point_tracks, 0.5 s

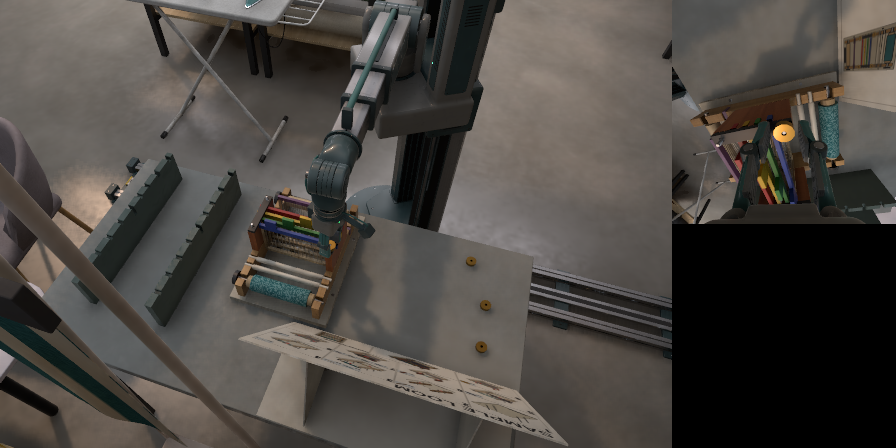R -13 47 1119, 0 59 81, -49 71 -51, 36. Base. Camera 1109, -1 -59 -81
0: (328.5, 211.7, 1.022)
1: (335.1, 234.4, 1.133)
2: (323.3, 251.8, 1.105)
base: (0.000, 0.000, 0.000)

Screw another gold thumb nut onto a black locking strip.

0: (344.3, 203.2, 1.006)
1: (347.4, 226.4, 1.119)
2: (339.8, 245.3, 1.088)
